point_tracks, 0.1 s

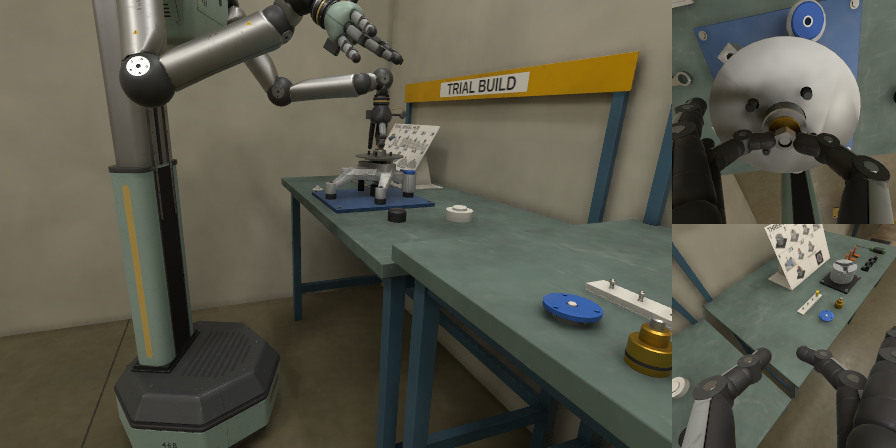R 101 -311 703, 73 64 -23, -48 24 -84, 25, tips 0 -22 145, 23 100 131, 0 21 147, -23 102 129. L 160 -279 1388, -1 96 27, 7 27 -96, 15, tips 0 18 128, 23 -83 143, 0 -15 129, -23 -82 143. Base. Camera 1088, 1 -96 -28
0: (341.6, 21.5, 0.731)
1: (393.6, 56.4, 0.722)
2: (384.7, 53.2, 0.684)
3: (0.000, -0.022, 0.145)
4: (0.023, 0.100, 0.131)
5: (0.000, 0.021, 0.147)
6: (-0.023, 0.102, 0.129)
10: (380.0, 112.4, 1.355)
11: (379.5, 147.0, 1.372)
12: (377.9, 146.2, 1.405)
13: (0.000, 0.018, 0.128)
14: (0.023, -0.083, 0.143)
15: (0.000, -0.015, 0.129)
16: (-0.023, -0.082, 0.143)
base: (0.000, 0.000, 0.000)

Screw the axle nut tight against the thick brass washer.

0: (341.7, 21.4, 0.732)
1: (393.7, 56.3, 0.722)
2: (384.9, 53.2, 0.684)
3: (0.000, -0.023, 0.145)
4: (0.023, 0.103, 0.129)
10: (380.0, 112.8, 1.356)
11: (378.3, 147.2, 1.379)
12: (379.0, 146.7, 1.398)
13: (0.000, 0.014, 0.126)
14: (0.023, -0.082, 0.143)
15: (0.000, -0.008, 0.127)
